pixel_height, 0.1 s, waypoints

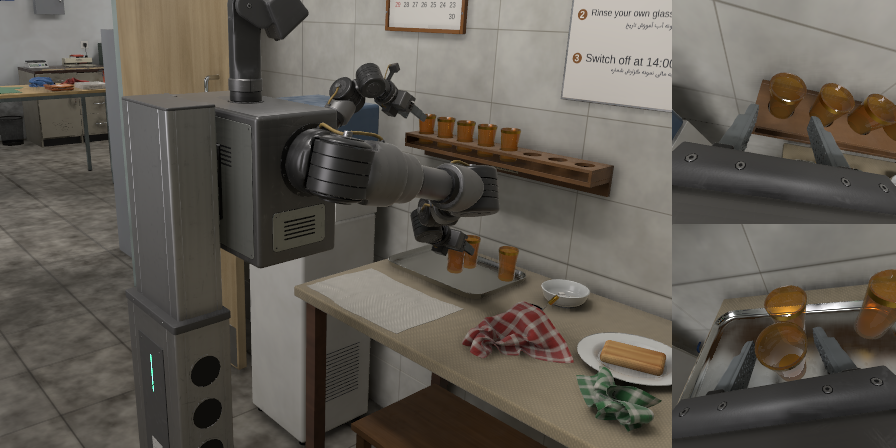R 349 616 1722, 53 52 66, 78 0 -63, 70. L 236 290 1967, 66 53 54, 63 0 -78, 62. Base. Camera 689, 1 31 95, 100 -2 0

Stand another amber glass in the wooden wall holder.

R457246073499500500497 L412114400500500500500 B500500501
